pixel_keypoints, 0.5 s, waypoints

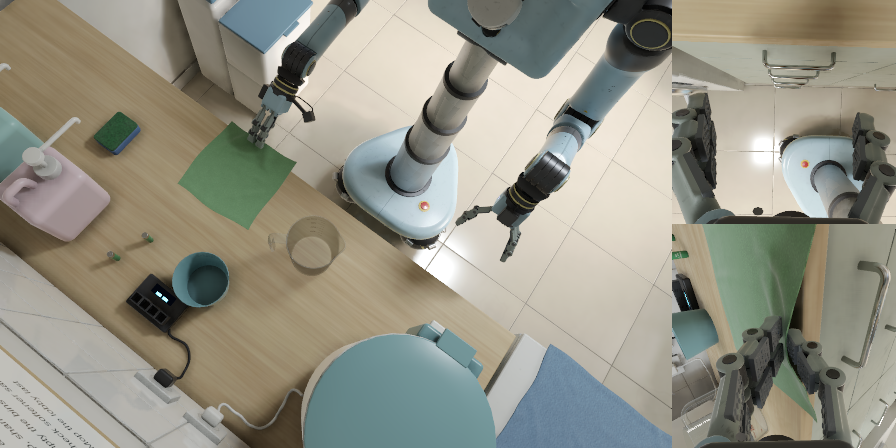R -203 -213 1198, -50 77 40, 32 -26 91, 2. L 336 37 1083, -35 60 72, -80 -60 11, 104. Camera 2027, 8 -28 -96

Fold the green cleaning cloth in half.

R442315500420376503422375497 L674474500
